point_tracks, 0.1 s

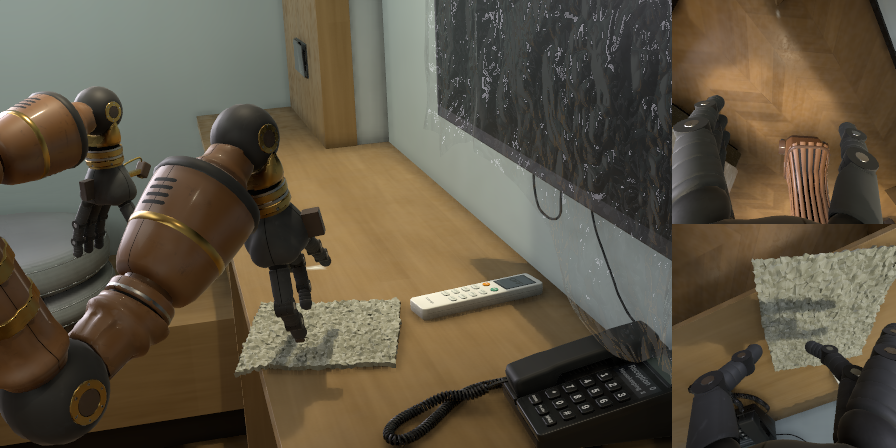R -43 108 1122, 25 87 42, 8 -46 89, 50, tips 0 -35 145, 23 103 129, 0 32 146, -23 103 129. L -359 43 1517, 7 95 31, 83 12 -55, 126, tips 0 76 145, 23 -74 147, 0 -74 147, -23 -74 147. Camera 516, -7 -95 -31
0: (272.2, 225.7, 1.071)
1: (296.2, 327.1, 1.091)
2: (303.0, 296.2, 1.153)
3: (0.000, -0.035, 0.145)
4: (0.023, 0.103, 0.129)
5: (0.000, 0.032, 0.146)
6: (-0.023, 0.103, 0.129)
10: (107.0, 179.2, 1.480)
11: (149.1, 255.5, 1.477)
12: (87.3, 243.4, 1.557)
13: (0.000, 0.076, 0.145)
14: (0.023, -0.074, 0.147)
15: (0.000, -0.074, 0.147)
16: (-0.023, -0.074, 0.147)

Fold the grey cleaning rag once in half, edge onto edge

0: (274.2, 227.8, 1.074)
1: (298.3, 329.2, 1.092)
2: (304.9, 299.3, 1.154)
5: (0.000, 0.032, 0.147)
10: (106.9, 179.1, 1.479)
11: (149.1, 255.4, 1.476)
12: (87.3, 243.2, 1.557)
